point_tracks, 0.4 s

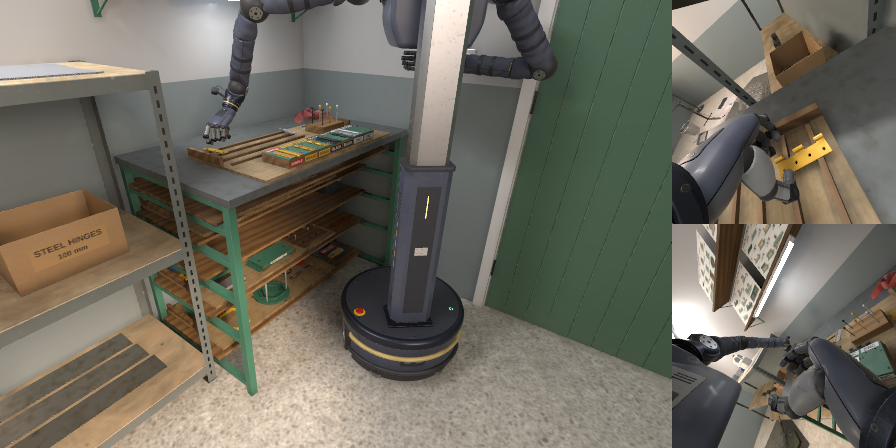R 290 -635 1424, -60 28 -75, -79 -28 54, 45, tips 15 17 124, 21 77 125, 4 77 125, -12 78 122, -27 80 109. L -445 -302 1430, -9 86 50, 48 -40 78, 29, tips 16 -16 108, 16 -77 108, 6 -44 74, -10 -40 66, -21 -39 60. Base. Camera 1314, 1 -89 -46
0: (425.8, 55.9, 1.513)
1: (420.2, 54.5, 1.406)
2: (404.5, 53.8, 1.441)
3: (0.015, 0.017, 0.124)
4: (0.021, 0.077, 0.125)
5: (0.004, 0.077, 0.125)
6: (-0.012, 0.078, 0.122)
7: (-0.027, 0.080, 0.109)
10: (215.0, 110.9, 1.370)
11: (221.8, 141.4, 1.449)
12: (212.3, 144.5, 1.411)
13: (0.016, -0.016, 0.108)
14: (0.016, -0.077, 0.108)
15: (0.006, -0.044, 0.074)
16: (-0.010, -0.040, 0.066)
17: (-0.021, -0.039, 0.060)
base: (0.000, 0.000, 0.000)

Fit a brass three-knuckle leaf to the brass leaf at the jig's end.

0: (425.9, 55.8, 1.513)
1: (420.3, 54.5, 1.406)
2: (404.6, 53.8, 1.441)
3: (0.015, 0.016, 0.124)
4: (0.021, 0.078, 0.126)
5: (0.004, 0.076, 0.125)
6: (-0.012, 0.077, 0.122)
10: (212.6, 118.1, 1.391)
11: (218.7, 148.1, 1.467)
12: (210.8, 150.8, 1.435)
13: (0.016, -0.019, 0.106)
14: (0.016, -0.074, 0.107)
15: (0.006, -0.044, 0.075)
17: (-0.021, -0.038, 0.059)
